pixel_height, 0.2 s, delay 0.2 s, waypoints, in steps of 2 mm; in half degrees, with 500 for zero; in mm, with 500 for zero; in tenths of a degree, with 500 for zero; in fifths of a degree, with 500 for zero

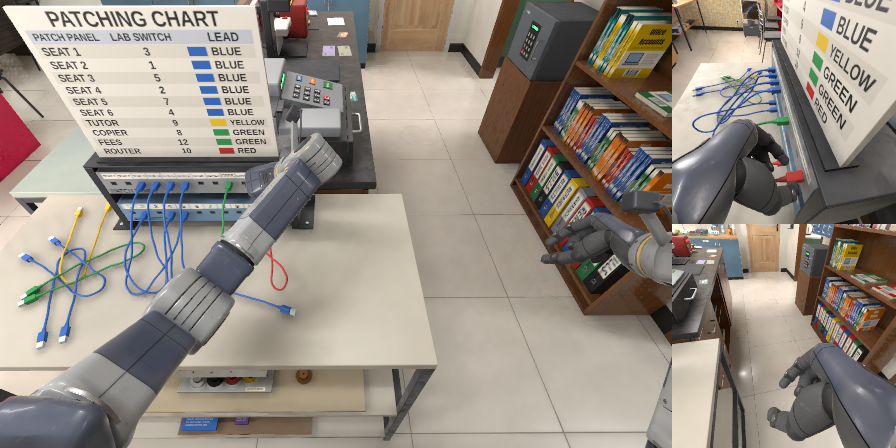R 370 436 345, -45 85 28, 53 0 85, 15, tips 15 25 124, 15 68 125, 6 43 74, -10 40 66, -22 39 59. L -153 488 578, -3 78 63, 99 -7 13, 12, tips 15 -28 124, 15 -66 126, 7 -43 74, -10 -41 65, -22 -40 58. Base. Head 0 47. Camera 1494, 0 73 68, 100 0 0

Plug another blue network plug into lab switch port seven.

R551248529500501500500t500500500i500499500m500500500r500501500l500500500 L262180523501520501501t500500500i500500500m500500500r500501500l500500500 B500500500 E499500
